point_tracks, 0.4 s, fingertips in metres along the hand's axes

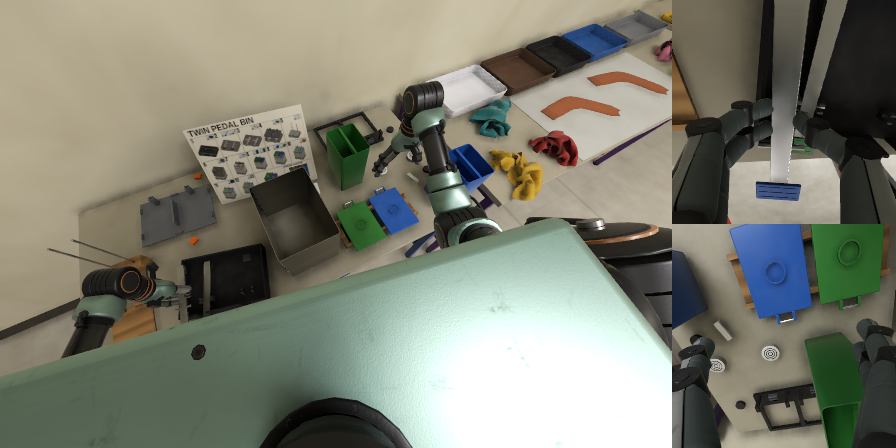R 202 -191 735, 0 42 91, -96 25 -11, 126, tips 0 -75 146, 12 74 147, -12 74 147. L -482 227 699, 0 42 91, 94 -31 14, 16, tips 0 16 145, 12 -17 146, -12 -17 146. Base. Camera 831, 0 -42 -91
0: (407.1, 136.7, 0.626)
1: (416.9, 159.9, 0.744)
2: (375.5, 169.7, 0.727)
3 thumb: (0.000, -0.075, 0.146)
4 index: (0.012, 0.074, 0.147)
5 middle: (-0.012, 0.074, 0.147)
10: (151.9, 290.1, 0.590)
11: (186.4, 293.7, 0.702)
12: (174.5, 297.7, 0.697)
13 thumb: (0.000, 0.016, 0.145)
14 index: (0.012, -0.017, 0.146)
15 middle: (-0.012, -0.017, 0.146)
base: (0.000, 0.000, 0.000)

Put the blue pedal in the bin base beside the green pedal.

0: (407.3, 136.7, 0.627)
1: (417.0, 160.0, 0.744)
2: (375.6, 169.7, 0.727)
10: (183.4, 279.3, 0.600)
11: (210.5, 285.5, 0.710)
12: (203.6, 287.5, 0.708)
13 thumb: (0.000, -0.005, 0.135)
14 index: (0.012, 0.001, 0.139)
15 middle: (-0.012, 0.001, 0.139)
